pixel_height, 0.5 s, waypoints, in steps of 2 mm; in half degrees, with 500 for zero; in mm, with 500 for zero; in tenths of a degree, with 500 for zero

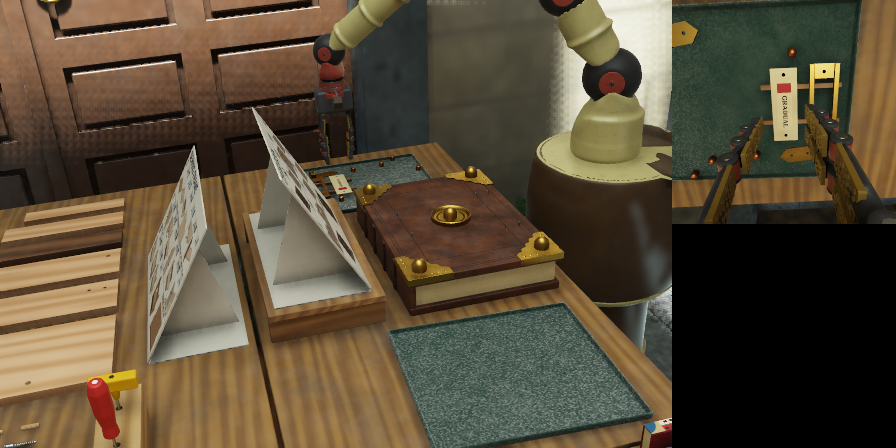R -50 754 1854, 1 100 -1, -98 1 -20, 50. Base. Camera 1720, -3 46 89, 100 7 0

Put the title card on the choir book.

R339178445501501501500 B500500500
